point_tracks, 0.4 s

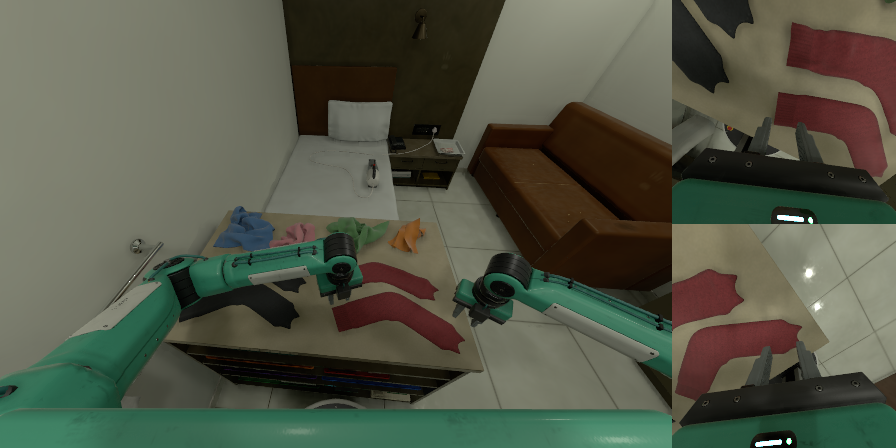R 350 252 605, 0 71 71, 84 38 -38, 36. L 9 211 643, 0 71 71, 96 -20 19, 36. Base. Head 0 45. Camera 1518, 0 -71 -71
0: (485.4, 294.9, 0.521)
1: (453.6, 310.7, 0.616)
2: (475.7, 321.9, 0.595)
10: (338.4, 273.9, 0.558)
11: (347.3, 294.2, 0.648)
12: (328.6, 299.2, 0.638)
base: (0.000, 0.000, 0.000)
head: (0.002, 0.785)

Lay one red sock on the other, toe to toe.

0: (478.1, 304.2, 0.539)
1: (448.9, 318.2, 0.634)
2: (468.9, 329.3, 0.613)
10: (340.4, 283.0, 0.578)
11: (348.9, 301.3, 0.668)
12: (330.4, 306.5, 0.657)
